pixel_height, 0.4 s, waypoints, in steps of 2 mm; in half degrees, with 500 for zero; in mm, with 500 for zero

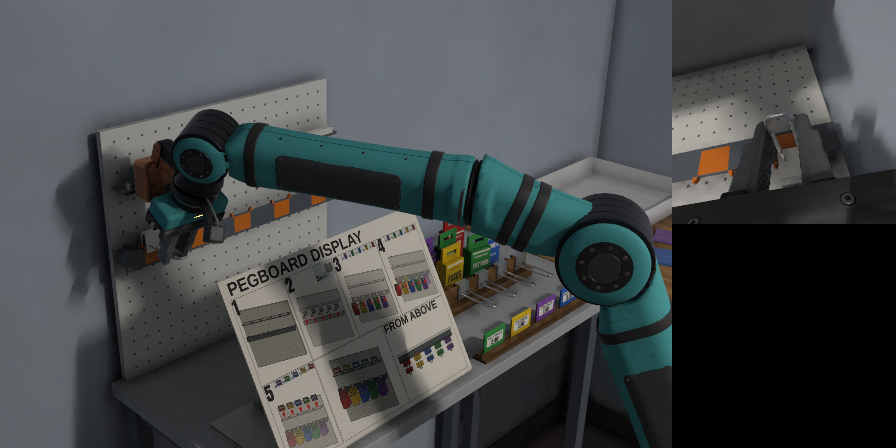R -251 598 1270, -33 88 33, -71 -1 -70, 21. Camera 1672, 0 40 92, 100 0 0

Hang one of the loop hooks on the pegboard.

R174263527500500500490
